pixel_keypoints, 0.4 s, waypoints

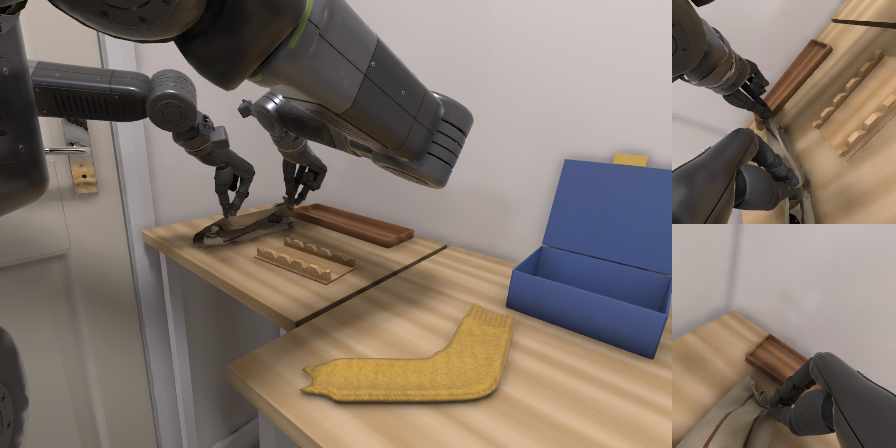R -91 -58 817, -21 88 42, 57 -23 79, 0, tips 14 40 125, 25 48 125, 6 50 126, -10 43 56, -22 42 51. L -198 -26 704, -19 88 44, -67 21 -71, 0, tips 14 -41 125, 23 -45 124, 7 -48 126, -10 -43 56, -22 -41 51. Base. Camera 273, 3 -95 -30

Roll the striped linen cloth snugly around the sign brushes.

R465376503t502518494i497493497m499492496r500500500l500500500 L397382504t502483494i498505498m499507495r500500500l500500500 B500500500
